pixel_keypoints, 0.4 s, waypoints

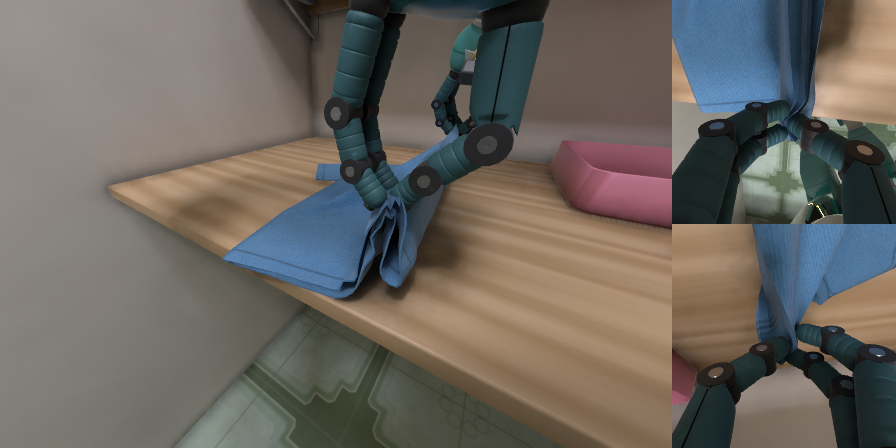R 225 -177 409, 15 55 82, -83 -37 41, 0, tips 0 -4 145, 12 18 145, -12 7 148. L 36 -27 154, -13 81 57, 83 40 -39, 0, tips 0 11 145, 12 -3 146, -12 -4 146. Base. Head -3 30. Camera 948, 0 -87 -50

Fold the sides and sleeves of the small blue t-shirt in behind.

R656238504633358502621355501t500509495i500500500m500489495 L653090494574459499547443499t500476487i500517490m500518490 B500500500
